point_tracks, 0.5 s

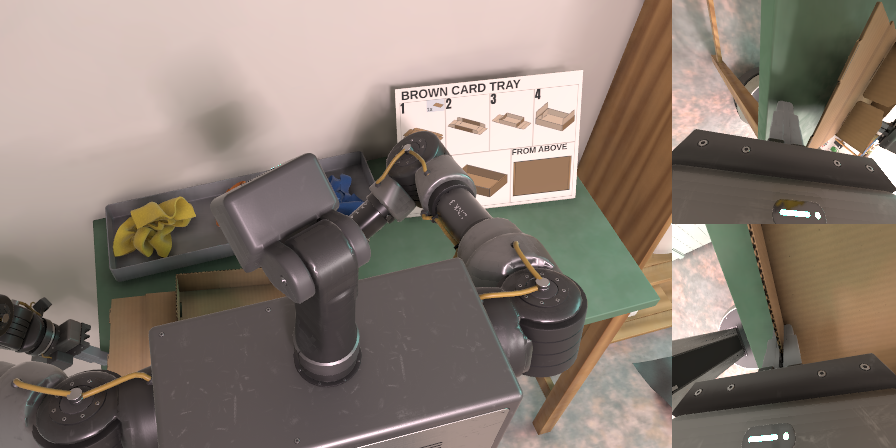R -110 267 1271, -34 62 70, -17 -78 60, 2. L -464 268 1296, 58 42 70, 80 -47 -38, 0. Base. Camera 1203, -2 -61 -79
0: (297.4, 328.8, 1.186)
1: (279.4, 365.1, 1.264)
2: (278.0, 354.8, 1.277)
10: (48.9, 339.6, 1.212)
11: (105.6, 355.4, 1.293)
12: (99.0, 359.3, 1.300)
base: (0.000, 0.000, 0.000)

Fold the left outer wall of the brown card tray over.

0: (297.4, 329.0, 1.187)
1: (279.3, 364.9, 1.265)
2: (278.0, 355.6, 1.277)
10: (63.7, 347.5, 1.202)
11: (120.0, 362.9, 1.282)
12: (113.2, 366.8, 1.290)
